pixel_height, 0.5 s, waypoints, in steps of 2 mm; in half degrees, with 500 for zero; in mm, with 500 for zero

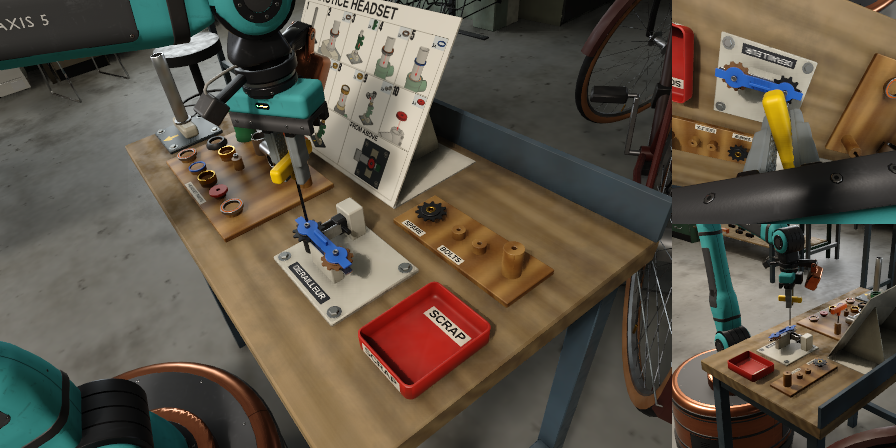R -106 325 506, 1 100 1, -89 0 45, 15. Camera 1291, -10 64 76, 99 15 0

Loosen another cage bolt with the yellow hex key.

R294176478500500500485
